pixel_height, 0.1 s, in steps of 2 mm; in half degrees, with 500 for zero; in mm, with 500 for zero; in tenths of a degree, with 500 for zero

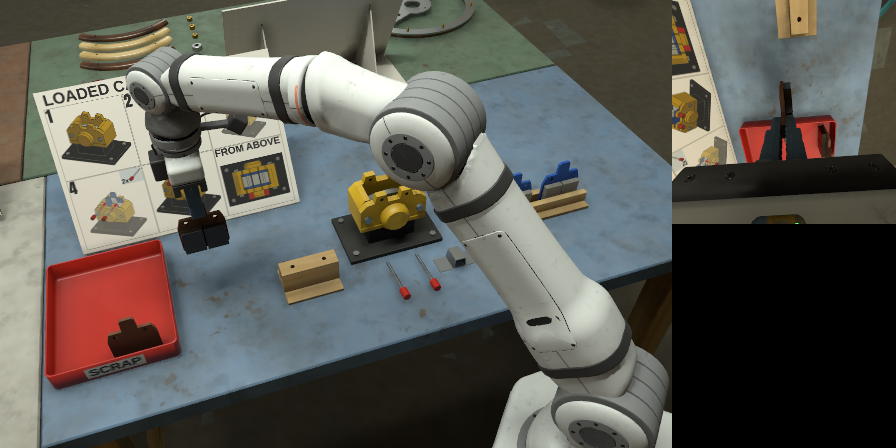R -240 646 702, 0 100 0, 31 0 -95, 4. Base. Camera 1661, -3 70 71, 100 4 0

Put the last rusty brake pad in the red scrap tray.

R161224503500500500496 B500500500
